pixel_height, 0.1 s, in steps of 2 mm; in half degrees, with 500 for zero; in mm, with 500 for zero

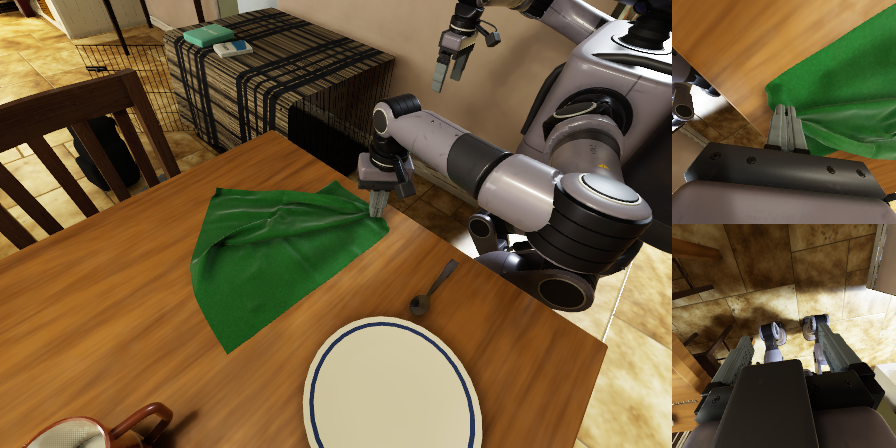R 327 389 885, 0 100 0, 68 0 73, 94. L 110 473 464, -1 100 0, -100 -1 -3, 2. Camera 1278, 4 75 66, 100 -6 0

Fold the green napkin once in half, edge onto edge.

R446080444 L379215396500500500502
